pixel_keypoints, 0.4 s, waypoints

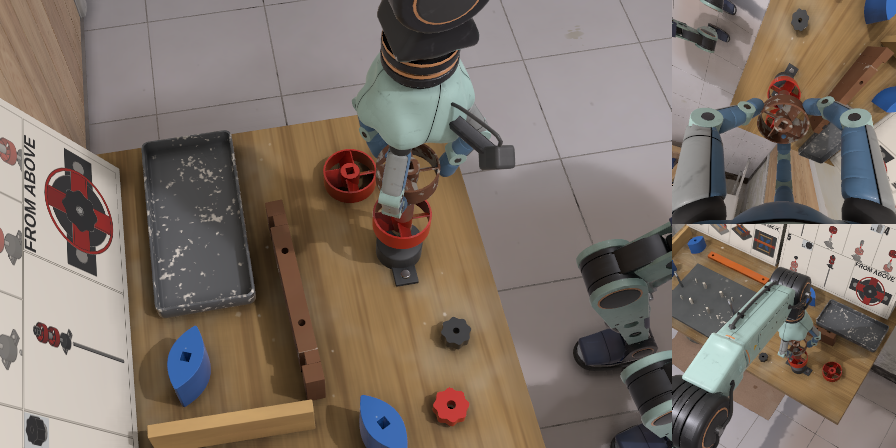R 65 -49 810, 1 51 86, -98 17 -9, 52, tips 0 -34 146, 28 16 146, -31 18 146. Base. Camera 1684, -1 -51 -86

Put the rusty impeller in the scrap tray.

R580280488602402488540418490t500516495i481489492m521487491
